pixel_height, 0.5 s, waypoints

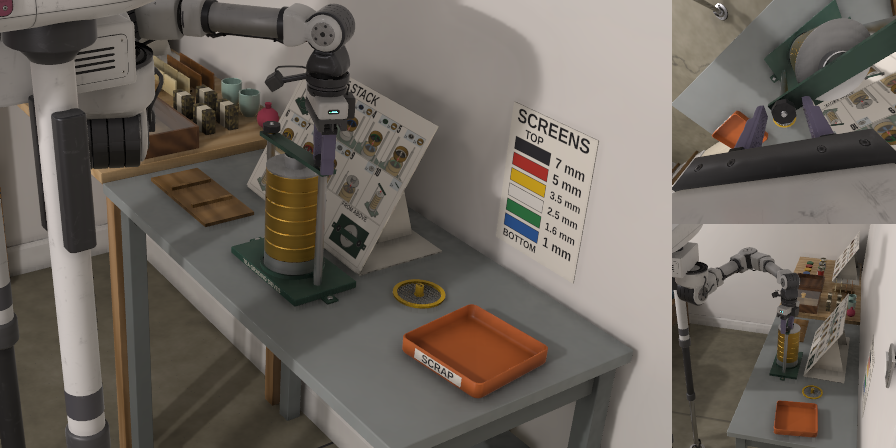R 15 708 1601, 0 100 0, -21 0 98, 50. Base. Camera 959, 2 46 89, 100 -5 0

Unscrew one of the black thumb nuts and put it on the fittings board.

R322160248500500500500 B499500500
